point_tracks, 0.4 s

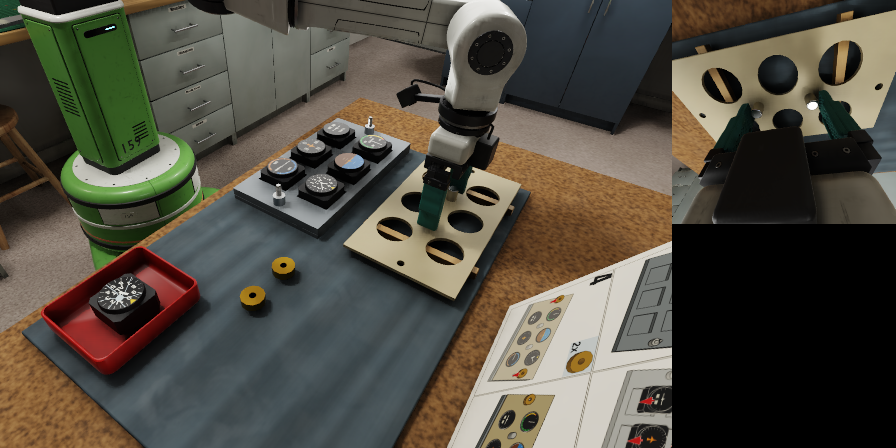R 157 -34 617, -4 75 66, -56 53 -64, 94. Camera 421, 4 -75 -66
0: (461.8, 125.5, 0.537)
1: (457.0, 181.4, 0.653)
2: (426.1, 220.5, 0.580)

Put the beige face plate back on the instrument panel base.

0: (460.8, 129.6, 0.542)
1: (456.1, 184.5, 0.657)
2: (425.4, 223.6, 0.584)
